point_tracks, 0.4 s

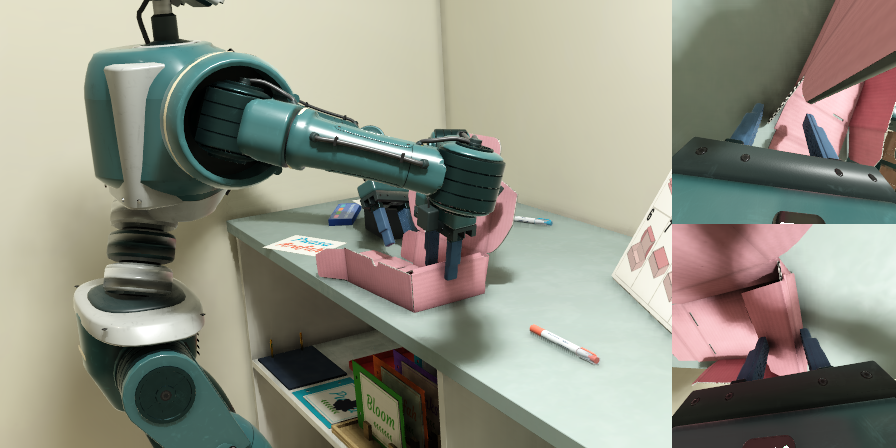R 176 70 1573, -2 91 42, 50 37 -78, 45. L 125 30 1831, 27 92 -29, -71 -1 -70, 56. Base. Camera 1338, -8 -96 -25
0: (445.0, 198.8, 1.523)
1: (429.1, 256.8, 1.599)
2: (451.7, 272.6, 1.548)
10: (381.9, 182.6, 1.866)
11: (386.0, 238.3, 1.805)
12: (411.9, 238.4, 1.858)
base: (0.000, 0.000, 0.000)

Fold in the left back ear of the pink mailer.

0: (445.1, 200.0, 1.524)
1: (429.2, 258.1, 1.599)
2: (451.7, 273.7, 1.548)
10: (382.5, 184.4, 1.865)
11: (386.7, 240.2, 1.804)
12: (412.6, 240.2, 1.857)
